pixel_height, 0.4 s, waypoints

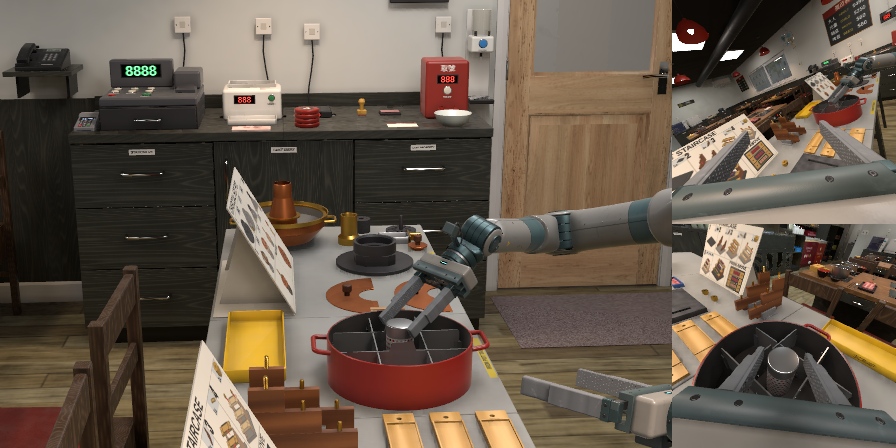R 122 713 1758, -67 53 -51, -61 0 79, 73. L 297 563 1175, -71 7 70, 69 24 68, 128. Base. Camera 829, 0 28 96, 100 0 0

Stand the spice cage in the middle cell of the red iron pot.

R411285187499500500517 L559382266500500500500 B500500500
